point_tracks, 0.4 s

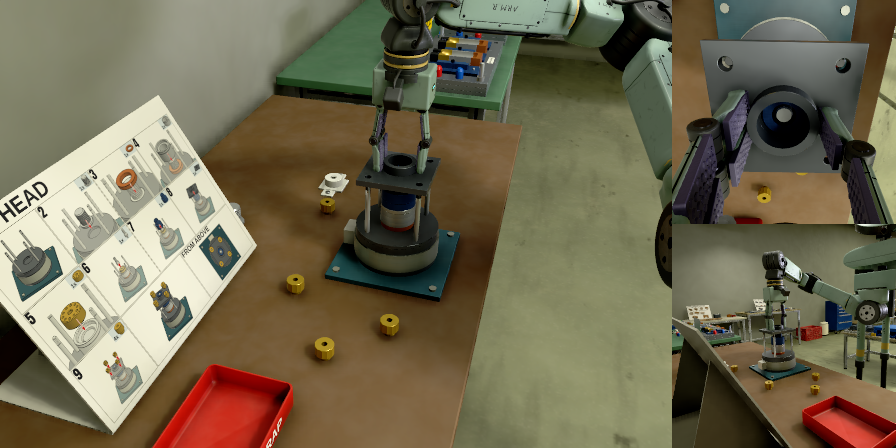R 100 -102 981, 1 84 55, 95 16 -26, 50. Base. Camera 643, -1 -84 -55
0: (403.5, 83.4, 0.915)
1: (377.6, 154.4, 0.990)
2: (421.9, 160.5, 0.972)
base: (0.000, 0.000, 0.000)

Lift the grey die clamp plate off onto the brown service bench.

0: (404.8, 68.1, 0.902)
1: (381.3, 141.5, 0.976)
2: (419.8, 146.7, 0.960)
